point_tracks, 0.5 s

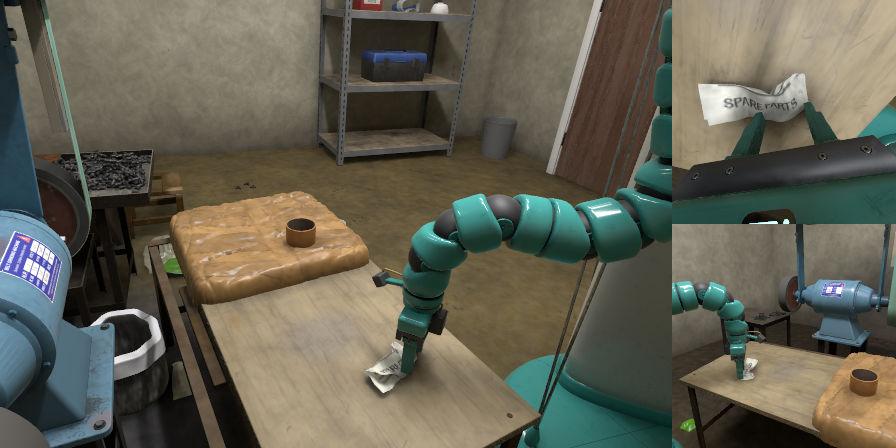R 142 244 813, -5 89 45, 44 -39 81, 55. Camera 598, 5 -89 -46
0: (420.1, 302.5, 0.759)
1: (405.3, 367.9, 0.783)
2: (417.1, 342.3, 0.843)

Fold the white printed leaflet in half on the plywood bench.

0: (420.6, 301.0, 0.757)
1: (405.8, 366.0, 0.782)
2: (417.2, 341.6, 0.840)
